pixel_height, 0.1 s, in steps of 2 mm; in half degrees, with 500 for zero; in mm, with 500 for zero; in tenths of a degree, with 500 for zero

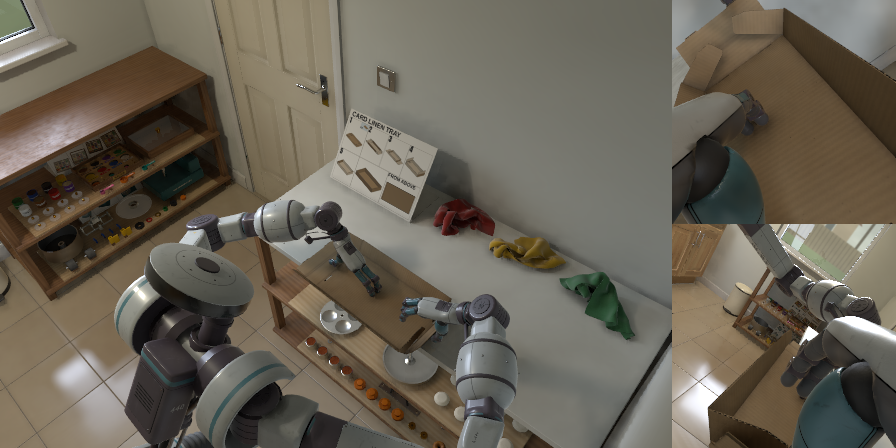R 168 1376 935, -27 94 19, -78 -33 53, 87, tips 22 4 153, 30 111 155, 6 111 155. L -30 1496 1219, 2 100 -1, -70 2 71, 119, tips 21 45 130, 30 -159 130, 6 -160 131. Base. Camera 2293, -4 71 71, 100 6 0

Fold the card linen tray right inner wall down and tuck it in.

R421334453504490509502t499500500i500501500m500501500 L351282390502502504500t501494504i500500500m503511507 B500500500
